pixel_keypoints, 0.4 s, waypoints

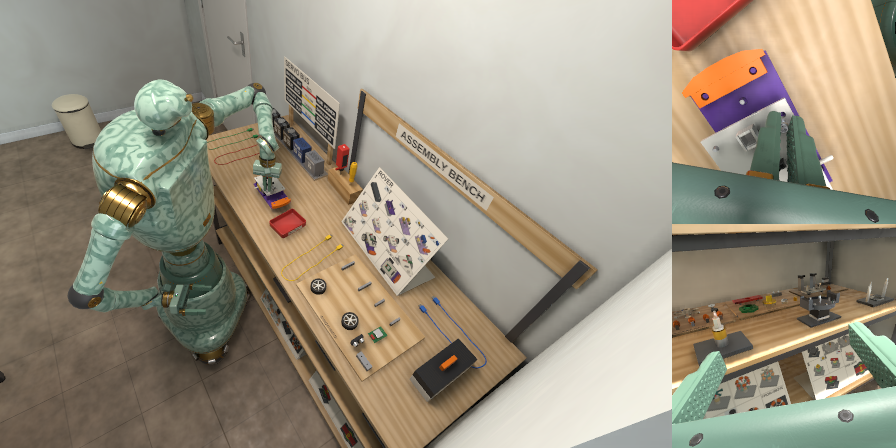R -512 298 1427, 98 6 16, 9 61 -79, 110. L -299 -156 1581, -12 78 62, -99 -15 0, 8. Base. Camera 2033, 9 -67 -74

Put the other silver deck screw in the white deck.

R338610500 L432410500430446500433447500 B500500500
